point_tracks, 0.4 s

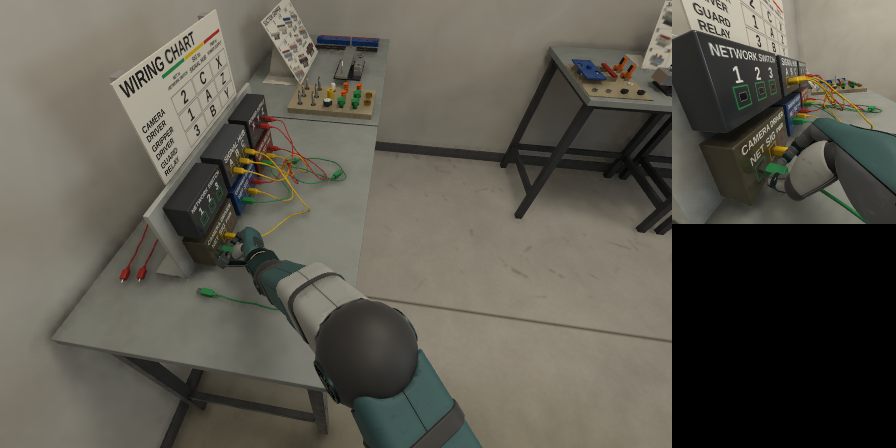R -272 64 804, -76 27 59, 16 -81 57, 4, tips 16 33 124, 16 58 125, 7 46 62. Base. Head 53 49. Camera 698, 0 -66 -75
0: (257.4, 236.7, 0.732)
1: (227.1, 252.1, 0.797)
2: (230.4, 244.0, 0.810)
3: (0.016, 0.033, 0.124)
4: (0.016, 0.058, 0.125)
5: (0.007, 0.046, 0.062)
base: (0.000, 0.000, 0.000)
head: (0.918, 0.849)

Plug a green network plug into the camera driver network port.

0: (256.7, 236.5, 0.732)
1: (226.7, 251.2, 0.798)
2: (229.5, 244.6, 0.809)
3: (0.017, 0.051, 0.118)
4: (0.019, 0.042, 0.119)
